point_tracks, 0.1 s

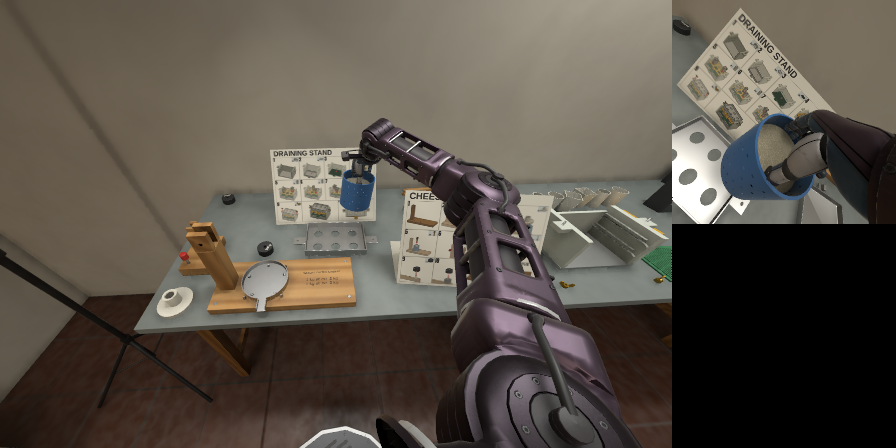R 71 -135 709, 0 74 67, -17 -66 73, 70, tips 18 8 107, 18 92 103, 2 89 107, -12 87 103, -15 27 58. Base. Head -30 42. Camera 637, 0 -74 -67
0: (360.3, 143.1, 0.629)
1: (360.9, 188.1, 0.676)
2: (354.1, 173.3, 0.742)
3: (0.018, 0.008, 0.107)
4: (0.018, 0.092, 0.103)
5: (0.002, 0.089, 0.107)
6: (-0.012, 0.087, 0.103)
7: (-0.015, 0.027, 0.058)
base: (0.000, 0.000, 0.000)
head: (-0.525, 0.732)

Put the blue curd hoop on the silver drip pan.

0: (360.3, 142.5, 0.628)
1: (361.3, 188.5, 0.672)
2: (353.6, 171.9, 0.745)
3: (0.025, -0.030, 0.093)
4: (0.019, 0.102, 0.097)
5: (0.000, 0.103, 0.102)
6: (-0.015, 0.100, 0.098)
base: (0.024, 0.058, -0.020)
